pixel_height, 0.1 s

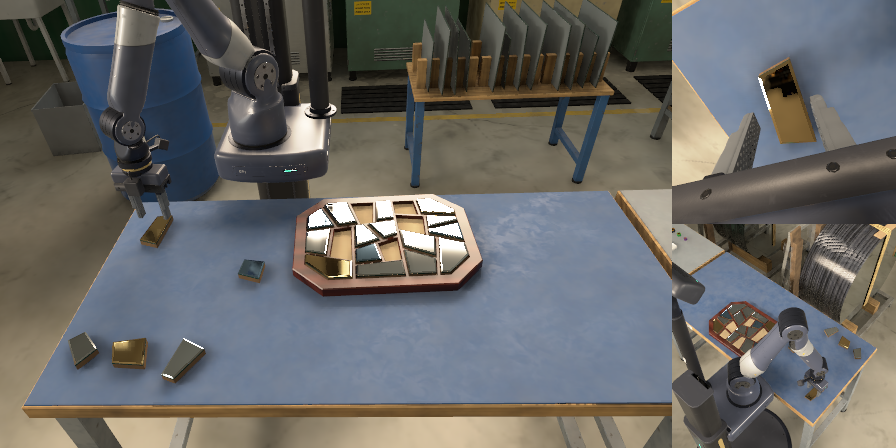R -457 668 899, 0 100 0, 99 0 -14, 52. Base. Camera 722, -3 63 78, 100 5 0

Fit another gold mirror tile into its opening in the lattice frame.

R154215045 B500500500
